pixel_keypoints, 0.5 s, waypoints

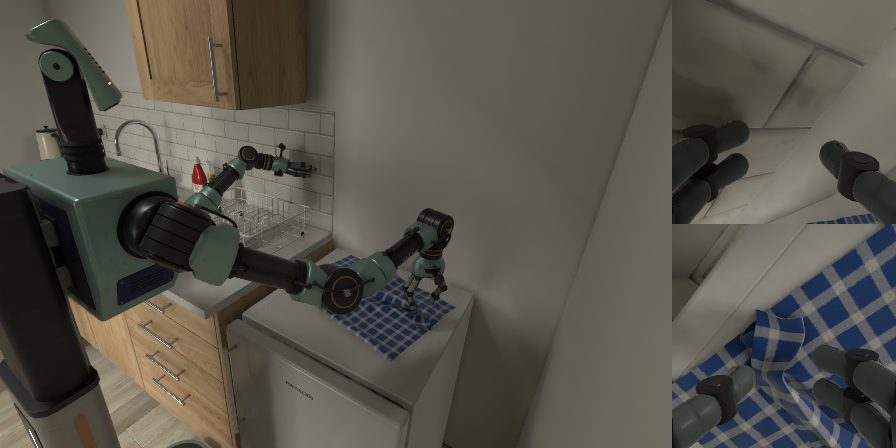R 242 214 990, -2 91 41, -98 6 -18, 34, tips 0 -26 145, 12 25 146, -12 25 147. L -98 -201 1347, 93 14 34, 35 -7 -93, 43, tips 0 31 145, 12 -29 147, -12 -30 147. Camera 683, 2 -91 -41

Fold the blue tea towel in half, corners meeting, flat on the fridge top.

R591563504592617503577619505t500500500i500500500m500501500 L442414503476422507471425499t500501500i500500500m500499500
